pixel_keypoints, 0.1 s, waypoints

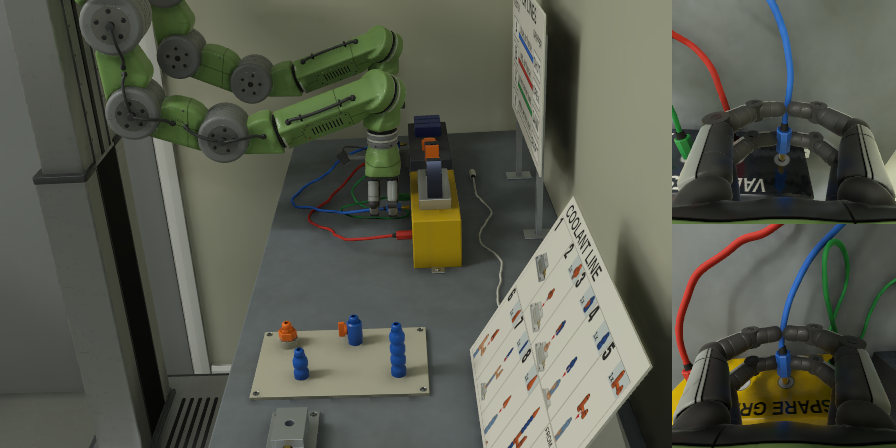R 98 -22 1762, 5 90 44, 9 -44 89, 0, tips 18 -9 130, 18 7 130, -18 12 129, -18 -13 129. L 118 -177 2083, 5 90 44, 3 -44 90, 0, tips 19 10 130, 18 -6 130, -18 -13 129, -18 13 129. Base. Camera 1649, -8 -90 -43

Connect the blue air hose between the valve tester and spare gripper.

R548403501549488501550481501t500514490i500477483m500479486r500522486 L549319501550388501550393501t500485490i500521484m500521487r500479486 B500500500
